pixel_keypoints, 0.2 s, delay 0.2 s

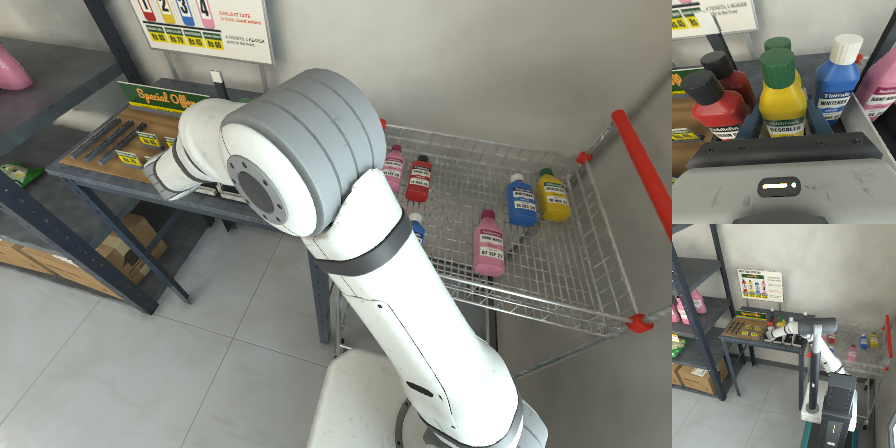R -214 -191 688, 25 -49 84, 96 22 -17, 58. Base. Camera 1413, 0 -61 -79

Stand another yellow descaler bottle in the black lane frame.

R377402510390373510426384507 B500500500
